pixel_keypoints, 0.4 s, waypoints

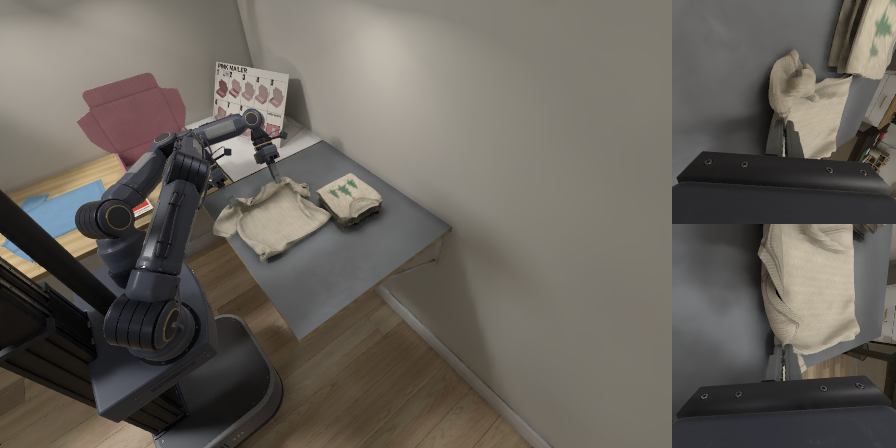R -356 -77 1102, 51 79 35, 48 9 -87, 3. L -214 -161 1169, 33 92 22, 46 5 -89, 3. Base. Camera 1582, -7 -68 -73

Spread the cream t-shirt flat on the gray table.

R371406406395453414396453421 L430369420444420424443421417 B500500500
